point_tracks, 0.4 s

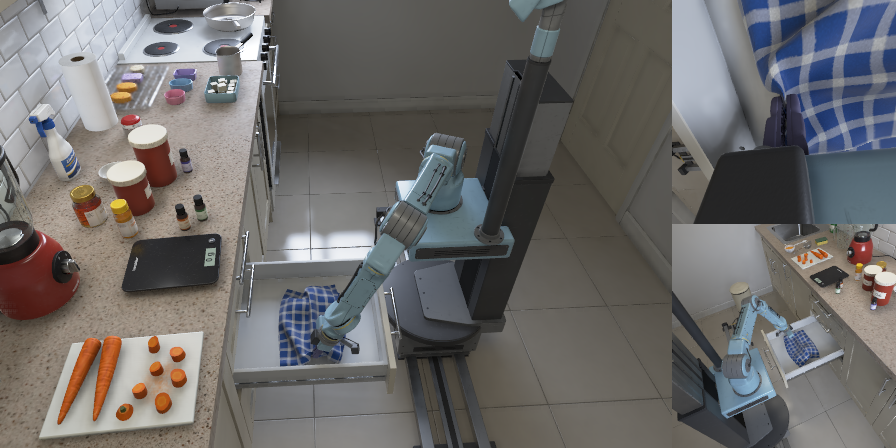R -60 389 1440, -40 69 60, -7 -67 74, 3. Base. Camera 1763, 0 -74 -67
0: (331.1, 329.7, 1.368)
1: (315.4, 355.4, 1.431)
2: (315.1, 348.8, 1.448)
base: (0.000, 0.000, 0.000)

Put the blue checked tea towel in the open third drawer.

0: (331.0, 328.7, 1.366)
1: (315.5, 359.4, 1.416)
2: (314.9, 343.2, 1.458)
